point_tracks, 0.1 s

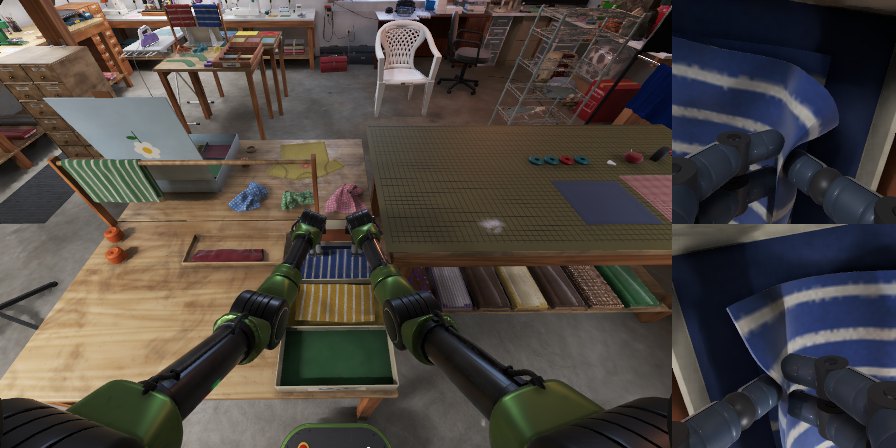R 79 105 1025, 0 70 71, -7 71 -70, 0, tips 0 -10 143, 12 7 145, -12 7 145. L -77 105 1025, 1 70 71, -7 -71 70, 0, tips 0 8 143, 12 -8 146, -12 -8 145. Base. Head 0 48. Camera 881, 0 -67 -74
0: (357.3, 228.9, 0.939)
1: (355.5, 248.1, 1.032)
2: (355.4, 252.2, 1.018)
3: (0.000, -0.010, 0.143)
4: (0.012, 0.007, 0.145)
5: (-0.012, 0.007, 0.145)
10: (313.0, 228.8, 0.940)
11: (314.9, 248.1, 1.032)
12: (315.1, 252.2, 1.018)
13: (0.000, 0.008, 0.143)
14: (0.012, -0.008, 0.146)
15: (-0.012, -0.008, 0.145)
base: (0.000, 0.000, 0.000)
head: (-0.001, 0.837)

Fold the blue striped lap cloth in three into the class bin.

0: (356.7, 228.1, 0.958)
1: (354.8, 247.2, 1.051)
2: (354.7, 251.2, 1.036)
3: (0.000, -0.008, 0.143)
4: (0.012, 0.004, 0.144)
5: (-0.012, 0.005, 0.145)
10: (313.2, 228.1, 0.958)
11: (315.1, 247.2, 1.051)
12: (315.2, 251.1, 1.037)
13: (0.000, 0.005, 0.143)
14: (0.012, -0.007, 0.145)
15: (-0.012, -0.007, 0.145)
head: (-0.004, 0.837)
